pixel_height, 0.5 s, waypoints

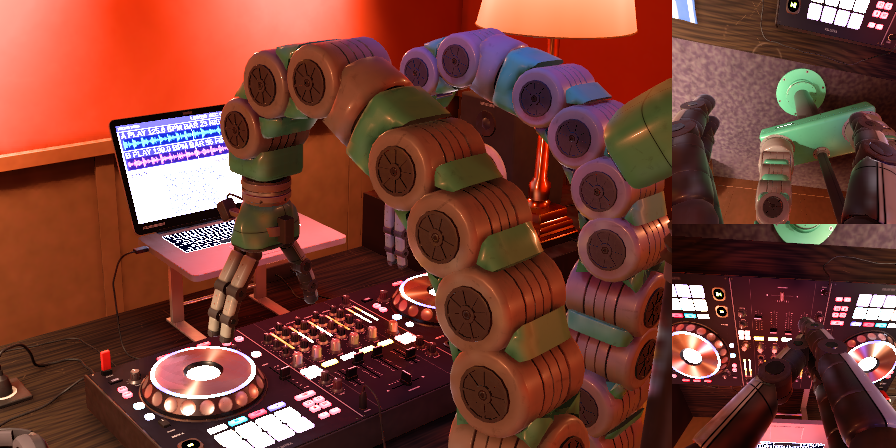R 127 559 1412, 1 100 0, -72 1 -69, 0, tips 0 21 144, 12 23 157, -12 23 157. L -78 502 1049, 0 100 0, 70 0 71, 126, tips 0 75 145, 12 -74 147, -12 -74 147. Camera 888, 1 34 94, 100 -2 0

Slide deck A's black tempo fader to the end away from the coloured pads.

R325327193500510502500t500517488i500487498m500487498 L266309387500500500500
